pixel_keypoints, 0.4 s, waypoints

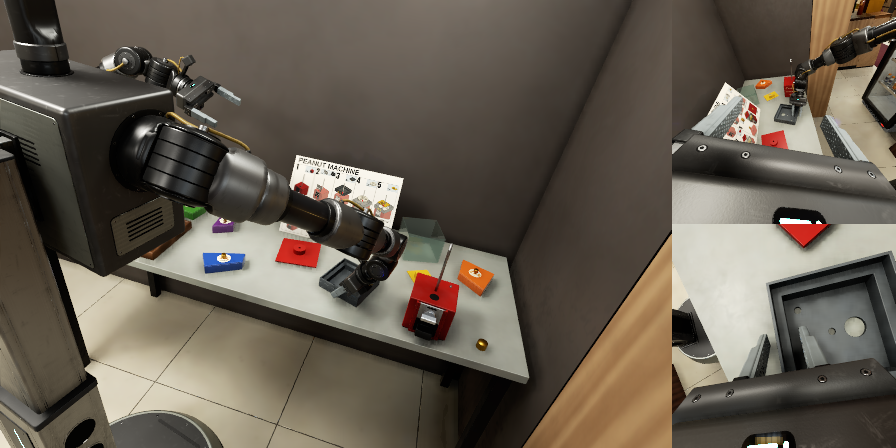R 12 209 1229, -57 46 68, 57 -38 73, 42. L -315 -319 1096, 87 50 0, -39 69 -61, 110. Base. Camera 841, 13 -84 -52

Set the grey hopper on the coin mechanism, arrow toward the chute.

R526576500501599512505594488 L352300500
